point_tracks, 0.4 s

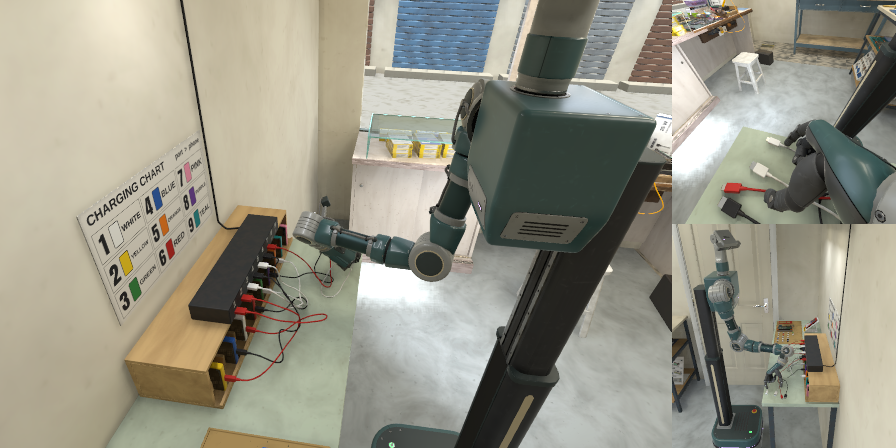R 18 102 1148, -8 39 92, 96 26 -3, 47, tips 15 4 123, 15 90 124, 6 43 75, -10 41 66, -21 39 60. Base. Camera 731, 3 -84 -54
0: (344.9, 242.4, 1.038)
1: (330.5, 252.9, 1.149)
2: (351.3, 258.6, 1.147)
3: (0.015, 0.004, 0.123)
4: (0.015, 0.090, 0.124)
5: (0.006, 0.043, 0.075)
6: (-0.010, 0.041, 0.066)
7: (-0.021, 0.039, 0.060)
base: (0.000, 0.000, 0.000)

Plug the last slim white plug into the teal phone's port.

0: (354.5, 240.1, 1.053)
1: (343.0, 252.2, 1.166)
2: (363.7, 257.3, 1.157)
